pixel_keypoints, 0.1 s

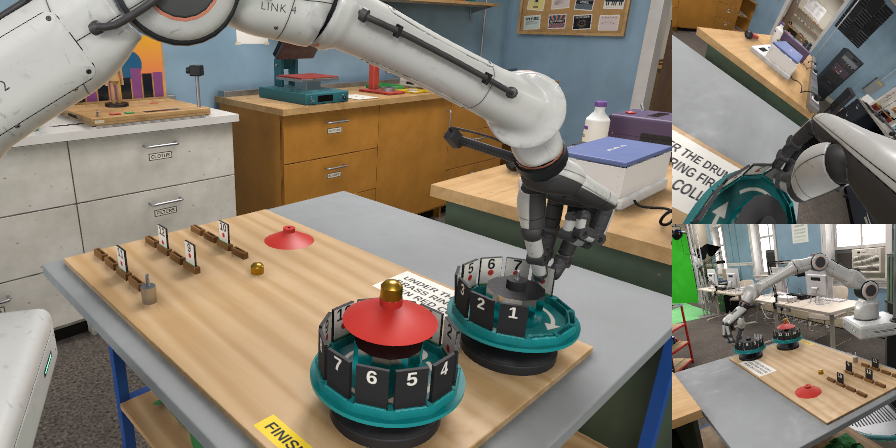R 320 64 837, 3 94 35, 77 -24 59, 0, tips 21 56 176, 33 76 178, 8 77 178, -15 61 80, -31 60 73. Base. Camera 465, 2 -94 -34

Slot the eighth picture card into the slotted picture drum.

R709447507697561508702554510t501509497i499494498m500496498r500500500l501500500 B500500500
